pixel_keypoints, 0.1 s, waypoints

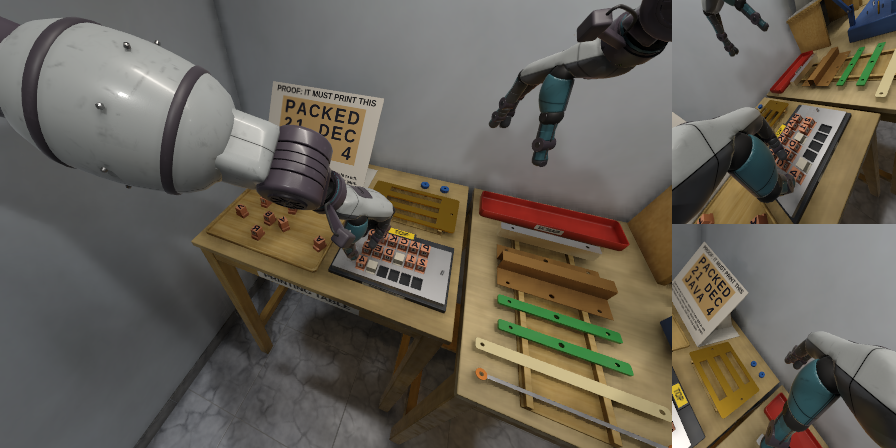R 343 -165 488, 0 70 72, -5 -71 70, 119, tips 21 -14 152, 30 130 154, 6 130 154. L 55 46 522, 0 68 74, -81 43 -40, 14, tips 21 -34 153, 23 -83 155, 9 -54 93. Base. Head -3 46. Camera 489, 0 -70 -72

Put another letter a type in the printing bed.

R719260500702398501662345500t500500500i500500500m500500500 L529465509515536507532526505t500500500i500500500m500500499 B500500500 E499500
